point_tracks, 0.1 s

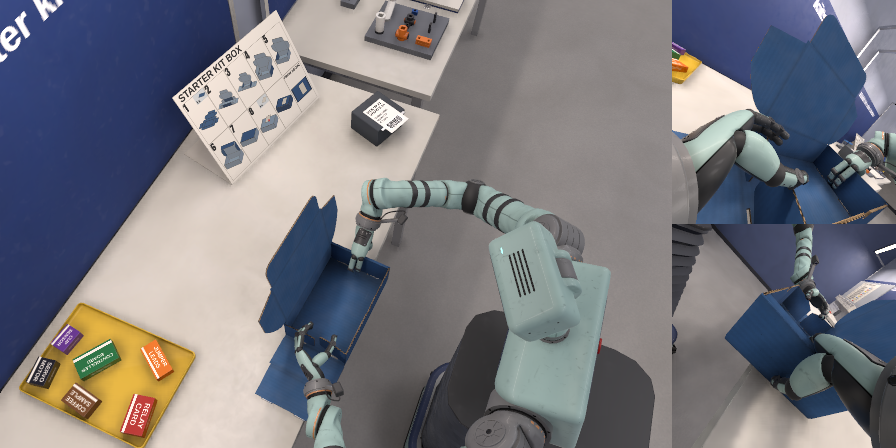R 60 106 1472, -7 61 79, -44 69 -58, 5, tips 13 34 102, 18 51 104, 4 52 103. L -34 254 1313, 44 -71 55, 89 41 -17, 48, tips 12 -9 105, 18 -69 105, 3 -70 105. Base. Camera 2137, 0 -51 -86
0: (363.2, 236.2, 1.378)
1: (360.0, 260.1, 1.479)
2: (356.1, 267.0, 1.465)
3: (0.013, 0.034, 0.102)
4: (0.018, 0.051, 0.104)
5: (0.004, 0.052, 0.103)
10: (295.9, 376.3, 1.247)
11: (333.4, 338.5, 1.307)
12: (307.2, 325.4, 1.319)
13: (0.012, -0.009, 0.105)
14: (0.018, -0.069, 0.105)
15: (0.003, -0.070, 0.105)
base: (0.000, 0.000, 0.000)

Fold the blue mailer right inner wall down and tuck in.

0: (362.2, 238.5, 1.384)
1: (359.0, 262.7, 1.485)
2: (355.8, 268.3, 1.473)
3: (0.015, 0.048, 0.097)
4: (0.018, 0.045, 0.102)
5: (0.004, 0.050, 0.103)
10: (295.3, 376.9, 1.251)
11: (332.6, 339.0, 1.311)
12: (307.0, 326.4, 1.324)
13: (0.011, -0.009, 0.105)
15: (0.000, -0.069, 0.106)
